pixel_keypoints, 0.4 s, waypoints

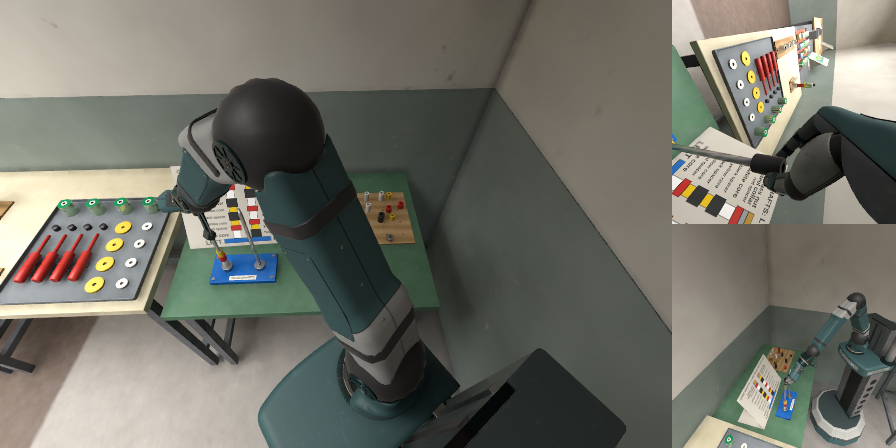R -372 -49 778, 0 -3 100, -100 0 0, 10, tips 16 28 124, 15 61 126, 7 45 65. Base. Head -36 52. Camera 1645, 0 -62 -78

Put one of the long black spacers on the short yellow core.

R353519645376515624369515624t501507498i501492498m500500500 B500500500
